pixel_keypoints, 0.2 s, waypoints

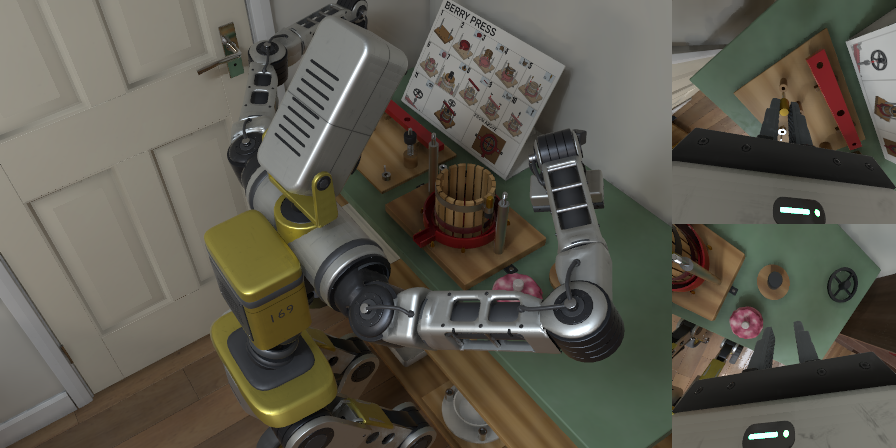R 416 -5 1225, 38 50 78, 91 -5 -41, 28. L 55 -375 1834, 9 69 72, 97 12 -23, 13. Base. Camera 1198, -9 -69 -72

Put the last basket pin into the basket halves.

L518225498524286499517285498 B500500500
